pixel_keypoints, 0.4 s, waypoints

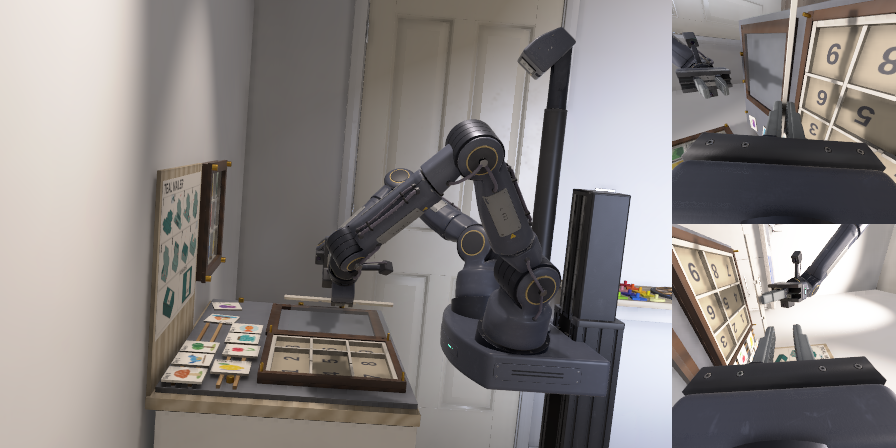R -6 101 1714, 3 11 -99, 7 -99 -11, 24. L 10 169 1559, -6 53 84, -4 84 -54, 5. Base. Camera 1332, 8 -99 -11

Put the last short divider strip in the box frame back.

R495548500 L504572494500645463500638466 B500500500
